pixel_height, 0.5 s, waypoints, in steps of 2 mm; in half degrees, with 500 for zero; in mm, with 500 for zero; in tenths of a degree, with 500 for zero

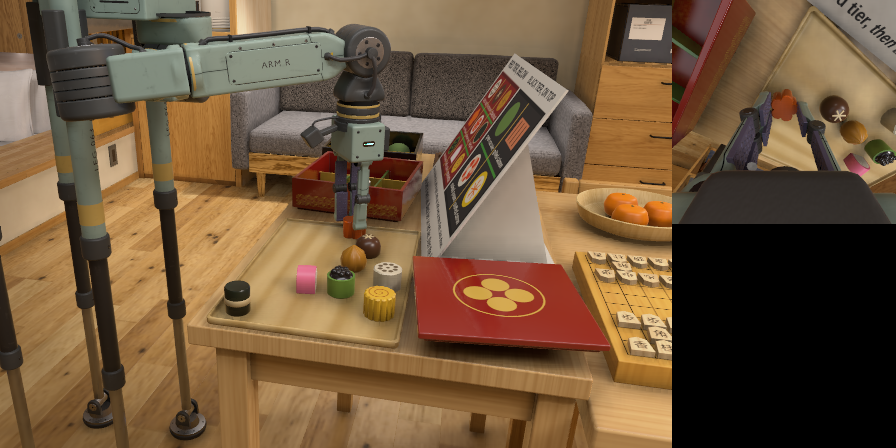R 36 330 883, 0 100 0, 37 0 -93, 32. Base. Camera 1133, 1 37 93, 100 -2 0

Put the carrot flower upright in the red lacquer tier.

R357168432500480500499 B500500500
